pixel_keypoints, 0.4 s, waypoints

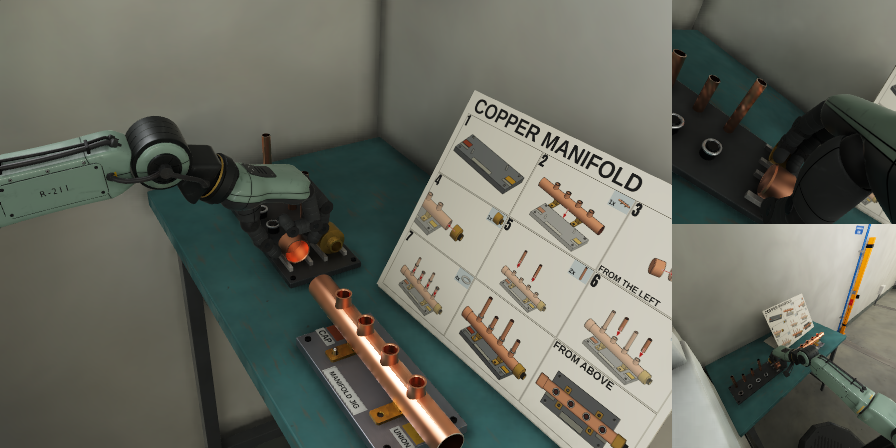R -65 21 1064, 23 75 62, 86 -46 24, 40, tips 20 26 149, 30 86 150, 8 85 150, -14 48 79. Base. Camera 641, 0 -84 -54

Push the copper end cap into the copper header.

R431428503439537504472511503t500505499i500495500m499496499 B500500500
